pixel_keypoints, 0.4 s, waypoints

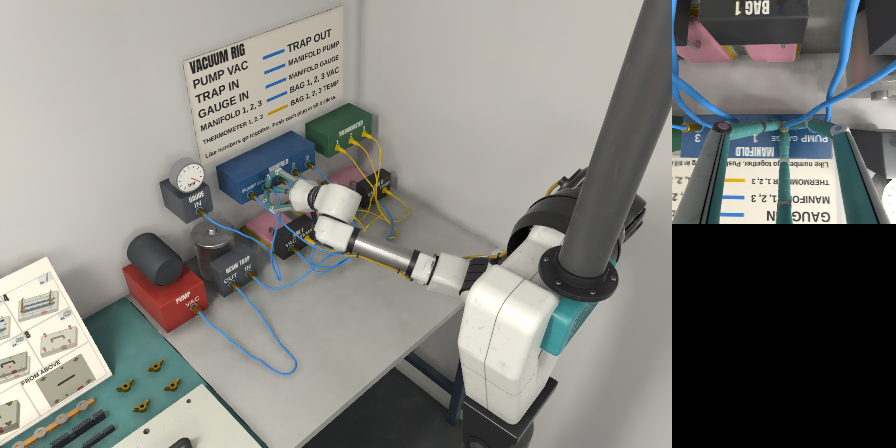R -172 -91 1521, -63 -16 76, -77 -7 -64, 9, tips 0 -12 197, 9 6 198, -9 6 197. Base. Camera 1101, 0 -77 -64

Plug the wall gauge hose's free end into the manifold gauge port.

R458451504440446509423442499t500525490i466481482m533481482 B500500500
